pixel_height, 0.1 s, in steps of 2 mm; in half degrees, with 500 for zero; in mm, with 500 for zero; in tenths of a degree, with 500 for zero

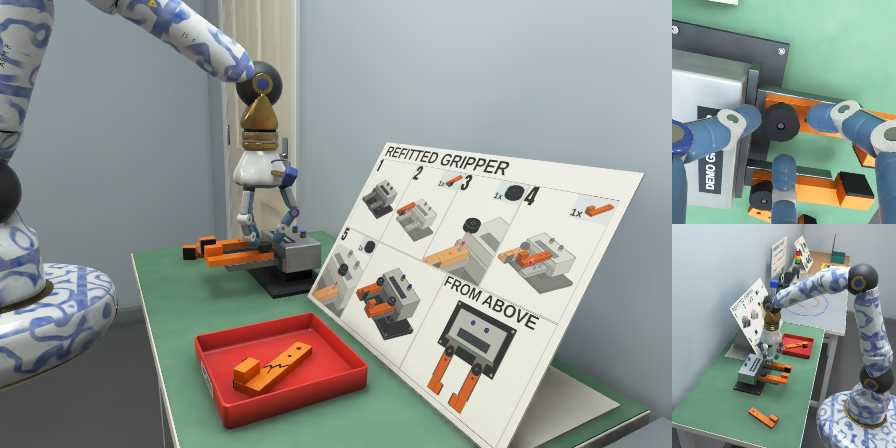R -124 212 747, 0 100 0, -99 0 -15, 37, tips 0 -26 147, 23 13 147, -23 13 146. Base. Camera 1165, 1 24 97, 100 -2 0

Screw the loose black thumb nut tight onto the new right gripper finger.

R261236475500481500501t500500500i500500500m500499500
